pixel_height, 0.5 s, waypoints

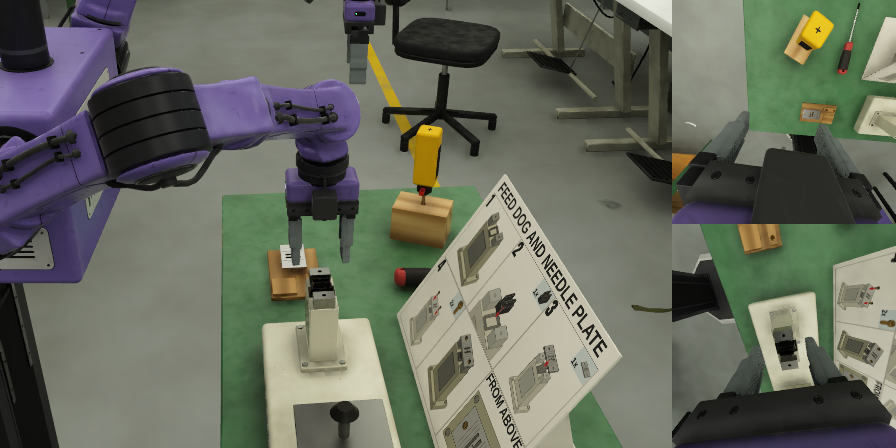R -8 606 924, -1 100 0, 99 1 12, 58. L 47 480 1333, 0 100 0, 3 0 -100, 94. Base. Camera 812, 1 52 86, 100 -2 0

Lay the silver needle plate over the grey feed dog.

R305209194500500499500 L355065332
